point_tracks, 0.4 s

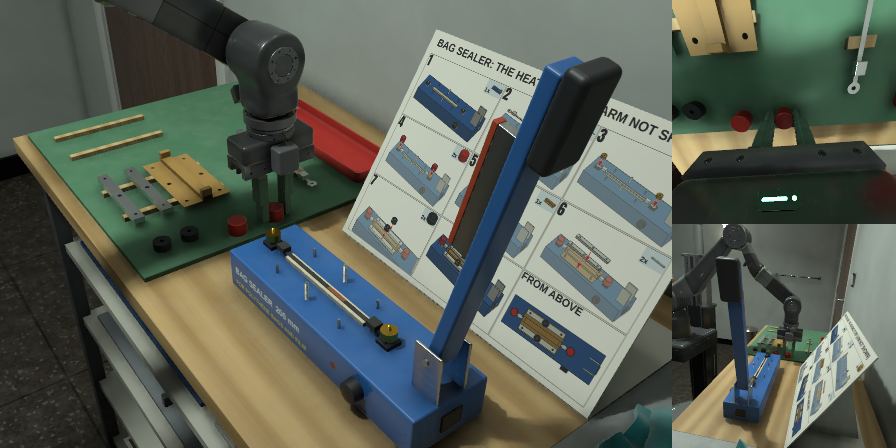R -89 -23 1019, -1 83 55, 80 -33 50, 26. Base. Camera 571, 1 -83 -55
0: (269.5, 130.8, 0.952)
1: (259.0, 212.0, 1.007)
2: (286.3, 201.9, 1.031)
base: (0.000, 0.000, 0.000)

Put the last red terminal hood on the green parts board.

0: (269.9, 130.6, 0.953)
1: (255.2, 213.4, 1.004)
2: (290.7, 200.2, 1.034)
